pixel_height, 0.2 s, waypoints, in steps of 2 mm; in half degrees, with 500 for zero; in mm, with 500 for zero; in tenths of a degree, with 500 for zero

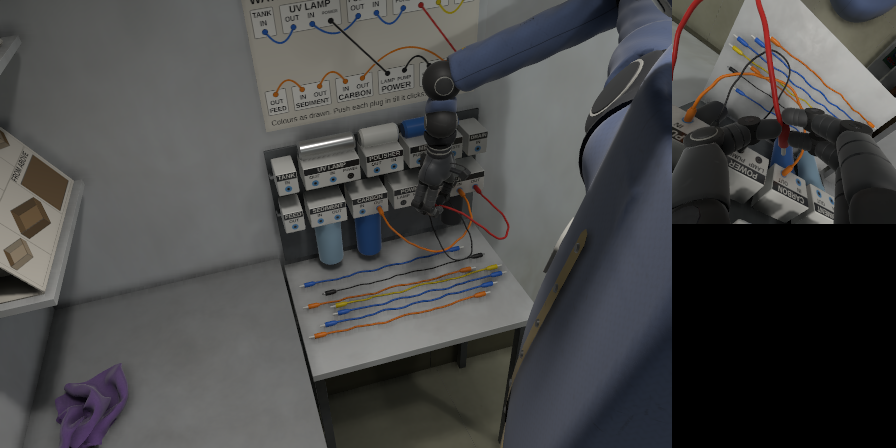R 182 874 1179, -2 100 7, -67 4 -74, 2, tips 0 -14 157, 15 6 161, -15 15 160. Base. Camera 1883, -6 61 79, 100 9 0

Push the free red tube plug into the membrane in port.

R439186523499535502498t500513493i500487491m500487493 B500500500
